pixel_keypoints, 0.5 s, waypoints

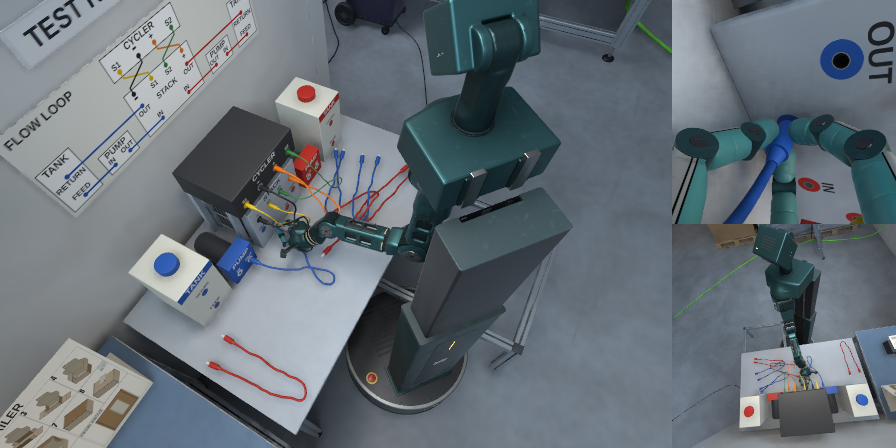R -191 11 1388, -72 -26 64, 13 -96 -24, 10, tips 0 -13 152, 11 6 152, -12 7 151. Base. Camera 2055, -6 -50 -86

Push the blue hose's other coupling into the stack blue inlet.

R463514505439509506440490504t500527483i466480472m531482475 B500500500
